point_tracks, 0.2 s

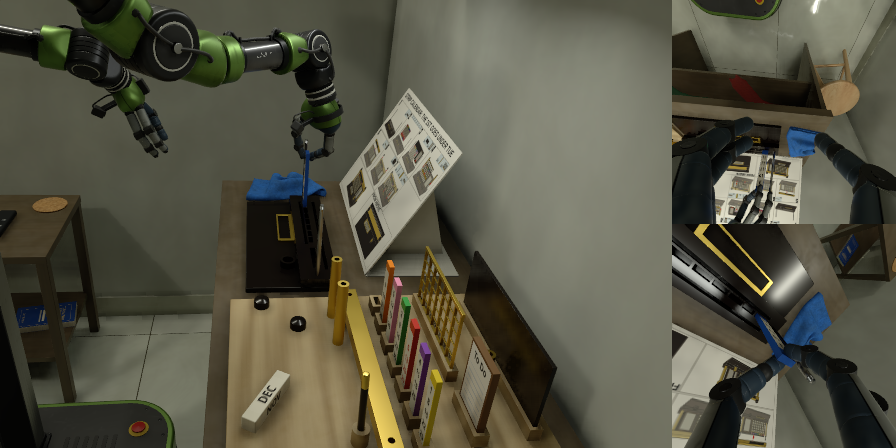R -57 -157 1250, -25 60 76, -77 -59 22, 13, tips 0 -7 146, 12 8 147, -12 37 146. L -383 -180 1239, 41 77 49, -14 -48 87, 67, tips 0 42 146, 12 -41 147, -12 -42 147. Base. Camera 1423, 7 -87 -48
0: (321.5, 110.7, 1.158)
1: (314.7, 155.9, 1.246)
2: (303.4, 147.4, 1.253)
3: (0.000, -0.007, 0.146)
4: (0.012, 0.008, 0.147)
5: (-0.012, 0.037, 0.146)
10: (126.4, 91.5, 1.180)
11: (161.3, 133.3, 1.277)
12: (156.4, 147.4, 1.202)
13: (0.000, 0.042, 0.146)
14: (0.012, -0.041, 0.147)
15: (-0.012, -0.042, 0.147)
base: (0.000, 0.000, 0.000)

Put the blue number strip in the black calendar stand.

0: (321.1, 113.6, 1.161)
1: (312.2, 156.9, 1.250)
2: (305.2, 151.7, 1.254)
3: (0.000, 0.007, 0.139)
4: (0.012, -0.012, 0.136)
10: (126.4, 91.5, 1.180)
11: (161.3, 133.3, 1.276)
12: (156.4, 147.4, 1.202)
